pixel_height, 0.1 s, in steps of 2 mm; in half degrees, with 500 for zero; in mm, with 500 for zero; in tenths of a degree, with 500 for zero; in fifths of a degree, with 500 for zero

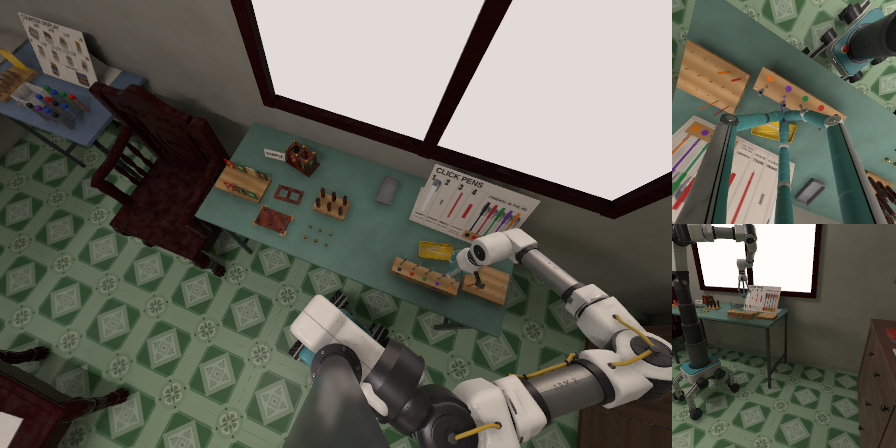R 428 1072 228, 0 100 0, -93 0 38, 0, tips 0 -7 199, 5 3 200, -5 3 199. Base. Head 39 69. Camera 2039, 0 93 36, 100 0 0

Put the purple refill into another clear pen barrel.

R448272466501500500500t500503499i496498498m504497498 B500500500
